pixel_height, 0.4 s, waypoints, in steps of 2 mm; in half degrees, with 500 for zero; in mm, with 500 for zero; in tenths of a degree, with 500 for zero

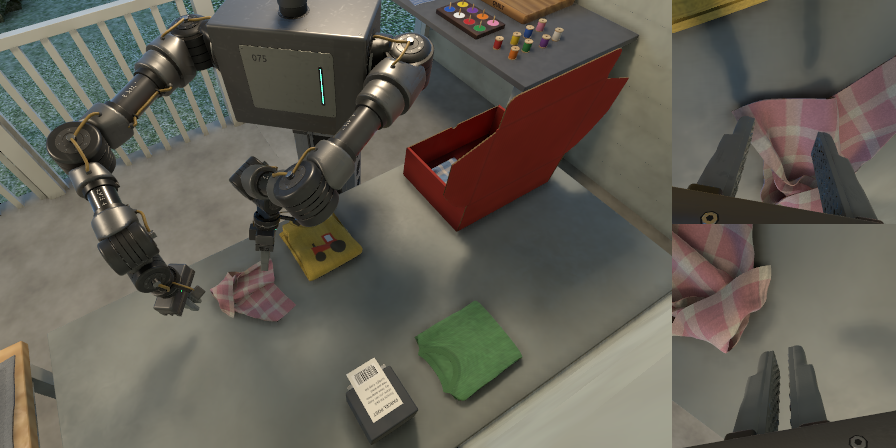R -397 900 401, 12 99 7, -11 8 -99, 9. L -245 957 554, -16 91 -38, 7 -37 -93, 45. Base. Camera 1777, -4 82 58, 100 5 0

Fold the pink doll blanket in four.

R197292443499518501525 L266258431511515487506 B500500500
